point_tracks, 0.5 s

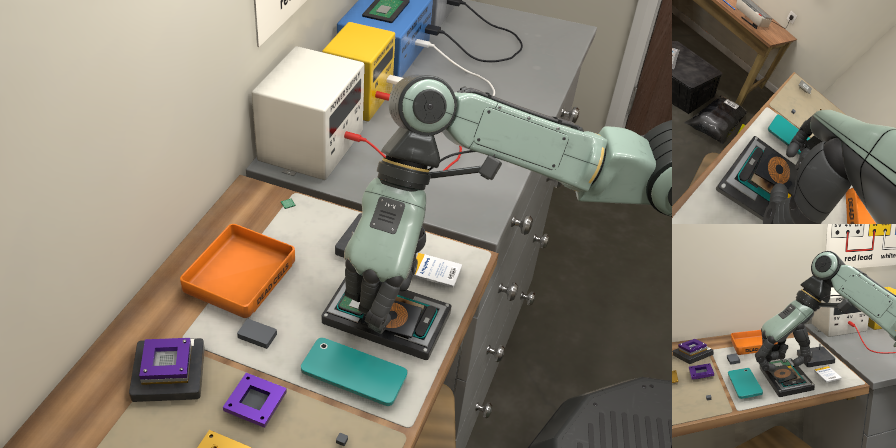R 72 105 1071, 1 72 69, -42 63 -66, 28, tips 22 24 129, 22 89 131, 8 53 90, -14 49 79. Base. Camera 835, 0 -74 -68
0: (394.4, 238.5, 0.988)
1: (397.2, 292.0, 1.087)
2: (383.4, 317.6, 1.055)
3: (0.022, 0.024, 0.129)
4: (0.022, 0.089, 0.131)
5: (0.008, 0.053, 0.090)
6: (-0.014, 0.049, 0.079)
base: (0.000, 0.000, 0.000)

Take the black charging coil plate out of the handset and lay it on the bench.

0: (389.9, 250.8, 0.988)
1: (393.4, 299.8, 1.090)
2: (380.6, 328.1, 1.058)
3: (0.021, 0.022, 0.130)
4: (0.022, 0.090, 0.131)
